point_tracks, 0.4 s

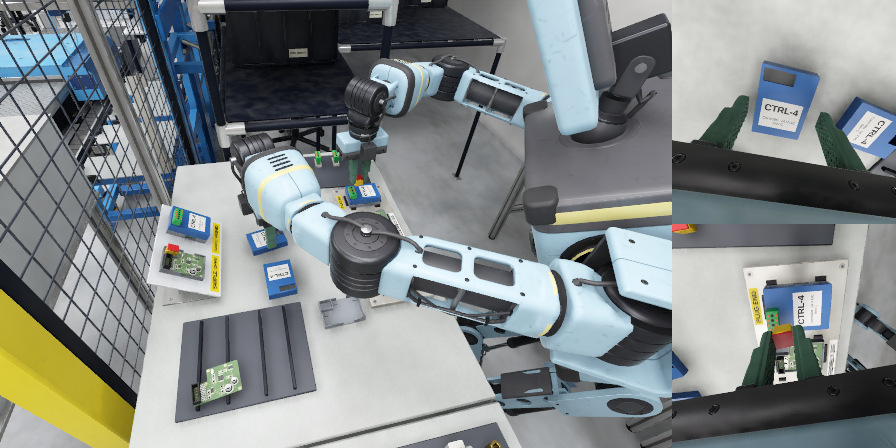R 57 -119 870, -3 71 71, 93 -23 28, 20. L -163 16 804, -3 71 70, 44 64 -63, 73. Base. Camera 624, 3 -71 -70
0: (361.9, 133.2, 0.785)
1: (350.4, 177.3, 0.865)
2: (364.9, 174.2, 0.876)
10: (258.6, 189.7, 0.719)
11: (271.3, 243.6, 0.774)
12: (258.8, 217.3, 0.833)
base: (0.000, 0.000, 0.000)

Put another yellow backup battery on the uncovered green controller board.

0: (364.4, 157.9, 0.762)
1: (353.7, 200.0, 0.843)
2: (365.9, 198.4, 0.849)
10: (258.9, 189.9, 0.720)
11: (271.5, 243.7, 0.775)
12: (258.9, 217.4, 0.834)
